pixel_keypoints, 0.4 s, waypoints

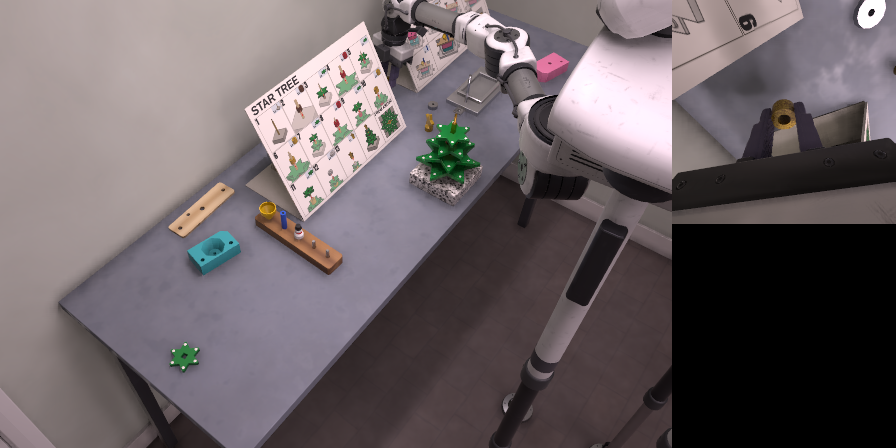R 141 -392 1739, -7 69 72, 66 58 -49, 25. Base. Camera 1948, -1 -64 -77

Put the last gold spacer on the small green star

R598220419588283417595287426 B500500500
